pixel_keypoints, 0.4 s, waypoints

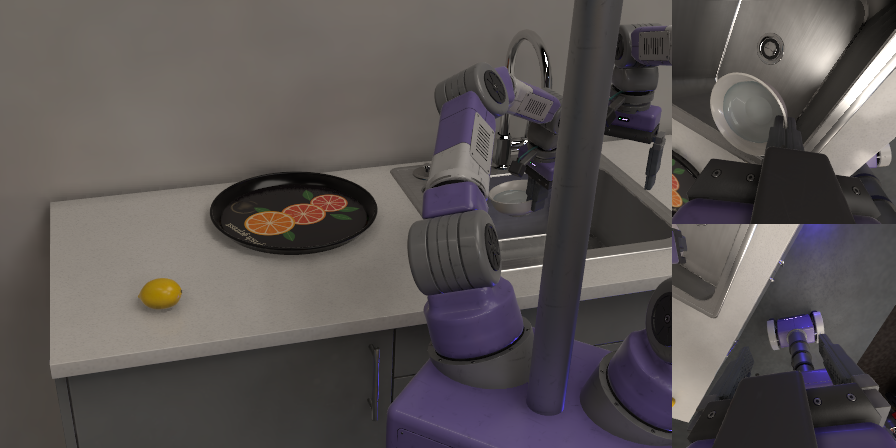R 477 -85 1629, 0 88 48, 86 24 -45, 94. L 405 -44 1965, 0 75 66, 55 55 -63, 5. Camera 984, 0 -88 -48

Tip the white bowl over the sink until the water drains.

R790324500 L702389502706463501699457499
